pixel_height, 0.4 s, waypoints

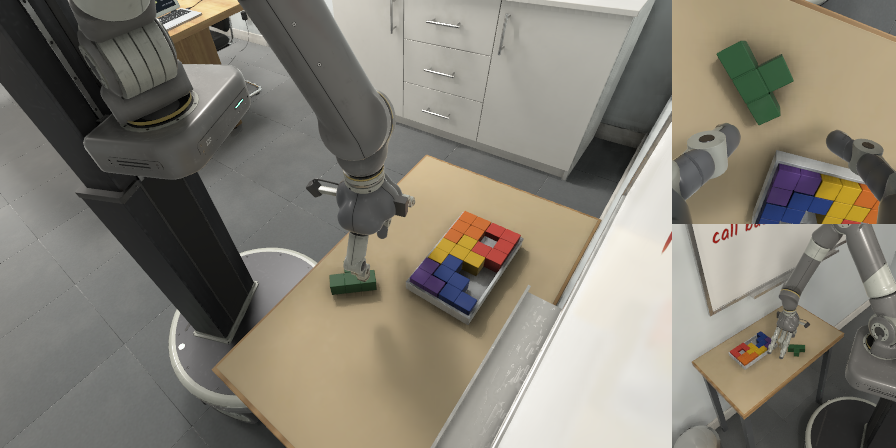R -1 554 434, 2 100 3, 42 -4 90, 75, tips 0 -50 176, 30 118 163, 0 48 178, -30 124 157. Base. Camera 646, -9 74 67, 99 12 0

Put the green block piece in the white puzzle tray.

R350254085500447500501t500500500i500507494m500501500r500501500 B500500500
